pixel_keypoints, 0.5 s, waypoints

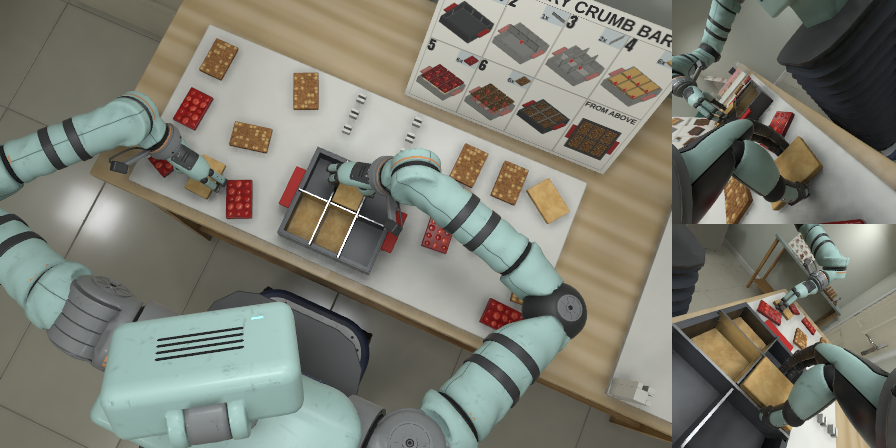R 30 -68 1070, 1 17 99, -91 -40 8, 49, tips 13 8 104, 18 69 105, 4 70 105. L -255 -86 1118, 0 18 98, -89 -44 8, 48, tips 12 -9 104, 18 -69 105, 3 -70 106. Base. Camera 1112, 0 -18 -98

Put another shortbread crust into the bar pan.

R531414484553457485503423487t500483500i500517500m500518500 L387393442387413448411431449t500484498i499511499m500506499 B500500500
